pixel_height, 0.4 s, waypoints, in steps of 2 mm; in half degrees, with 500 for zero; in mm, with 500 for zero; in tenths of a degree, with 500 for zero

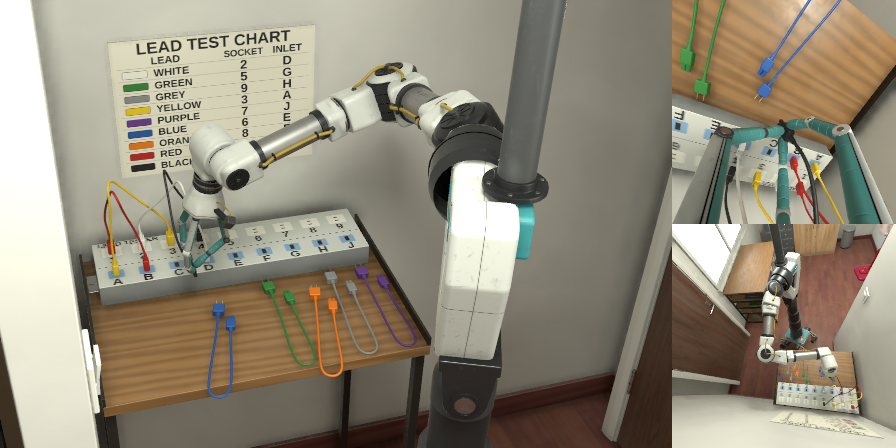R -258 1171 1589, -19 98 6, -96 -18 -22, 10, tips 0 -6 195, 15 3 198, -12 5 198. Base. Camera 2116, 2 56 83, 100 -3 0

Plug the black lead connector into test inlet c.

R179249467489486525490t500504499i473496490m524495491 B500500500
